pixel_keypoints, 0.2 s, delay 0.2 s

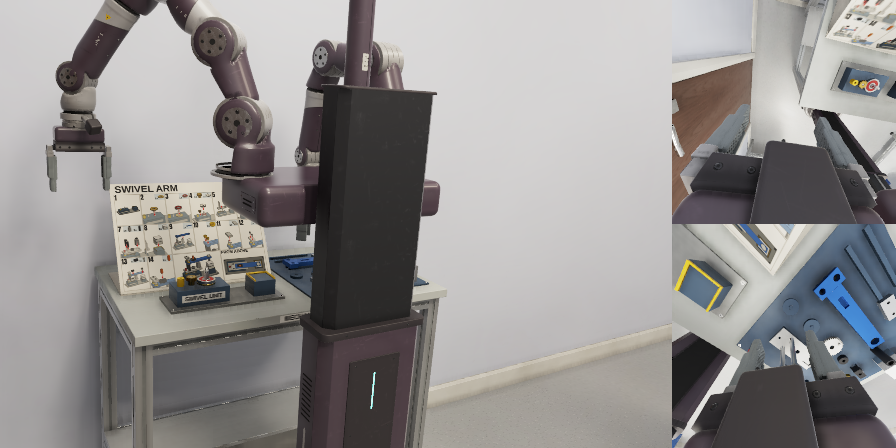R -94 27 1661, -8 97 22, 10 -21 97, 60. L -549 -84 1242, -7 97 22, 85 -6 52, 94. Base. Camera 551, 7 -97 -23

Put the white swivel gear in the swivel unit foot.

R494456538488519539496510536 L244356500273439500216441500 B500500500
